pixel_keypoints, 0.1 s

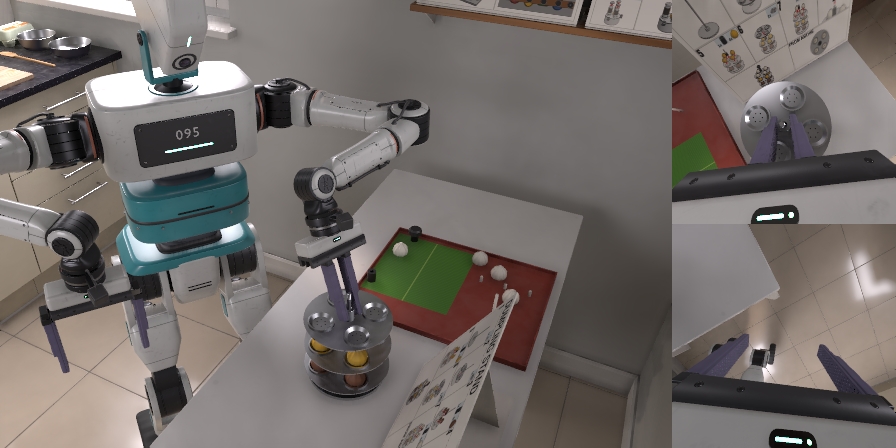R -417 230 1107, -2 83 56, -89 24 -38, 128. L 26 169 1189, 25 94 25, -77 35 -53, 22. Base. Camera 1758, 2 -83 -56

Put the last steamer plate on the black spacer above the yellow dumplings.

R257613500 L497546502505636503519624500 B500500500
